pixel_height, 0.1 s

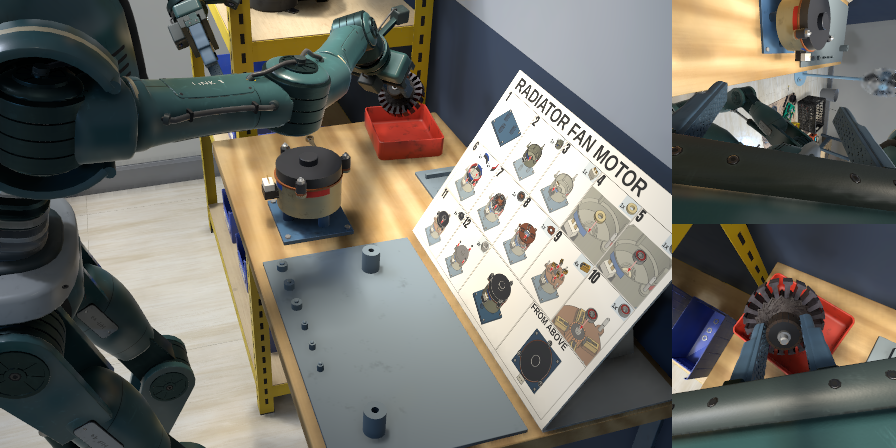R 115 586 1273, 40 71 58, 83 0 -56, 33. L -202 533 1204, 40 59 -70, -5 -75 -66, 110. Base. Camera 711, 0 57 82, 100 -1 0

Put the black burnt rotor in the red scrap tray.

R397087122502500499483 L215073178 B500500500
